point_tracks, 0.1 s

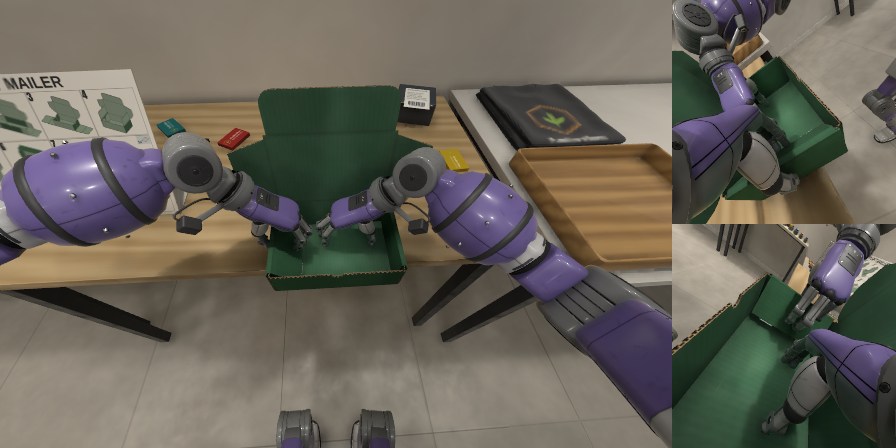R 26 36 542, -1 57 82, -100 -5 3, 81, tips 15 -2 125, 23 95 126, 6 94 124, -10 40 65. L -110 39 499, -9 58 81, -99 1 -12, 40, tips 15 -21 124, 23 -75 125, 6 -78 124, -10 -40 62. Base. Head 0 55. Camera 1261, 0 -57 -82
0: (349.6, 205.1, 0.443)
1: (369.7, 240.5, 0.541)
2: (323.9, 238.2, 0.543)
3: (0.015, -0.002, 0.125)
4: (0.023, 0.095, 0.126)
5: (0.006, 0.094, 0.124)
6: (-0.010, 0.040, 0.065)
10: (274.4, 204.7, 0.402)
11: (265.6, 242.6, 0.495)
12: (295.8, 242.1, 0.503)
13: (0.015, -0.021, 0.124)
14: (0.023, -0.075, 0.125)
15: (0.006, -0.078, 0.124)
16: (-0.010, -0.040, 0.062)
base: (0.000, 0.000, 0.000)
head: (0.000, 0.959)

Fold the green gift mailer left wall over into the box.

0: (349.8, 207.2, 0.448)
1: (369.7, 242.1, 0.545)
2: (324.8, 240.1, 0.548)
3: (0.015, 0.000, 0.125)
4: (0.023, 0.094, 0.126)
5: (0.006, 0.095, 0.125)
10: (272.9, 204.5, 0.402)
11: (263.9, 242.4, 0.495)
12: (291.0, 242.4, 0.503)
13: (0.015, -0.025, 0.123)
14: (0.023, -0.072, 0.125)
15: (0.006, -0.075, 0.124)
16: (-0.010, -0.040, 0.063)
head: (0.003, 0.957)
